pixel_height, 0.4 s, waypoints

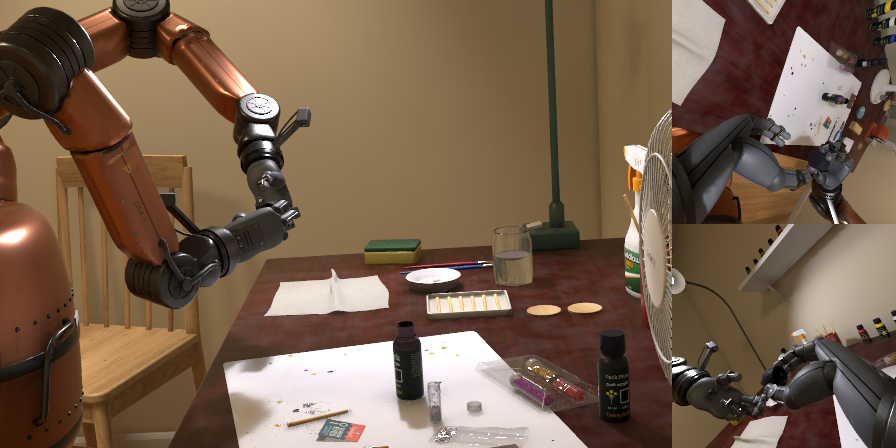R -115 298 1483, 11 3 99, 97 -24 -10, 20, tips 13 23 104, 20 56 105, 5 56 105, -8 36 47. L -114 303 1549, -8 0 -100, -27 -96 2, 46, tips 13 -10 104, 19 -69 105, 5 -69 105, -9 -33 56. Camera 503, -2 21 98, 100 8 0

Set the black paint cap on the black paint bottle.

R265212204503494496485t501515496i499492498m500494497r500500500 L271206200500500500499t500500500i500500500m500499500r500500500
